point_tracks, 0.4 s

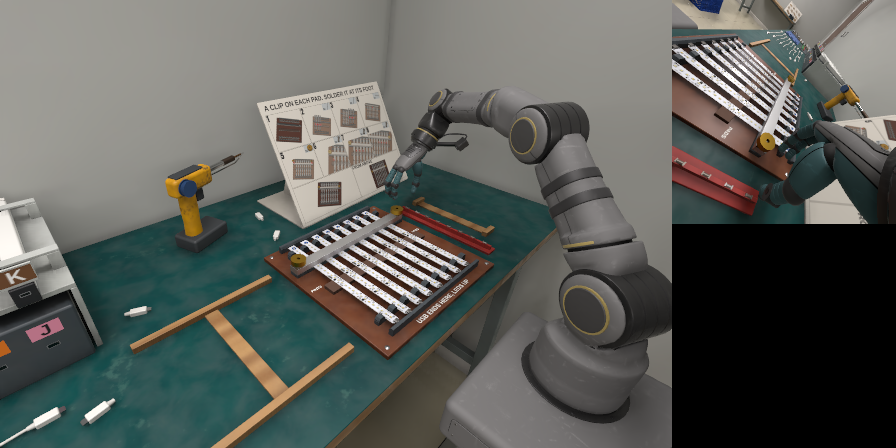R 165 -78 880, -2 85 52, -87 25 -44, 47, tips 12 10 104, 18 69 105, 3 69 106. Base. Camera 450, 2 -85 -52
0: (409.0, 142.9, 0.818)
1: (413.4, 188.0, 0.895)
2: (391.9, 193.7, 0.866)
3: (0.012, 0.010, 0.104)
4: (0.018, 0.069, 0.105)
5: (0.003, 0.069, 0.106)
base: (0.000, 0.000, 0.000)

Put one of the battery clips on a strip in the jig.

0: (412.3, 145.5, 0.844)
1: (415.0, 188.3, 0.925)
2: (396.6, 195.3, 0.889)
3: (0.013, 0.010, 0.104)
